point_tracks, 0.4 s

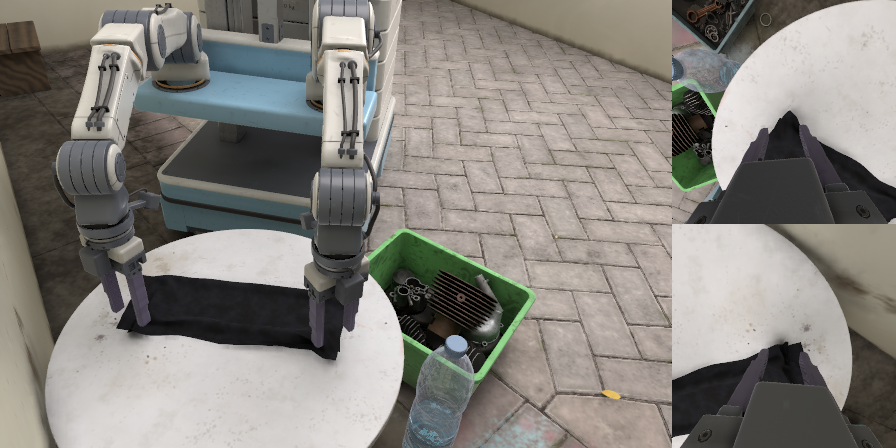R -313 131 772, -3 83 56, -87 -30 39, 45. L -4 158 757, -4 78 62, -83 32 -46, 45. Camera 960, 4 -78 -62
0: (111.9, 245.7, 0.705)
1: (144.3, 317.0, 0.759)
2: (113.8, 301.5, 0.785)
10: (335.9, 270.8, 0.682)
11: (314.0, 338.2, 0.742)
12: (350.2, 320.3, 0.771)

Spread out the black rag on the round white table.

0: (117.5, 212.8, 0.684)
1: (152.9, 287.5, 0.740)
2: (115.0, 278.2, 0.756)
10: (337.6, 247.2, 0.661)
11: (311.6, 311.5, 0.731)
12: (355.8, 307.8, 0.740)
